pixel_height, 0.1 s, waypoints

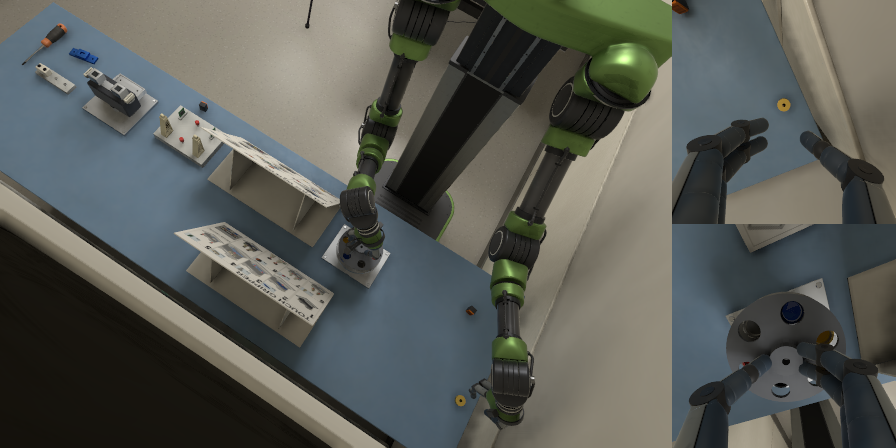R 214 1215 371, 0 100 1, -68 0 73, 27, tips 0 -22 145, 12 22 146, -12 23 146. L 517 1164 -61, 0 100 0, 44 0 -90, 34, tips 0 26 145, 12 -25 146, -12 -25 147. Base. Camera 1328, 10 93 34, 99 -11 0

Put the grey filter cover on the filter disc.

R361247107499501500486t500513496i500488496m500487496 L482402165500499500499t500500500i500500500m500500499 B500501500
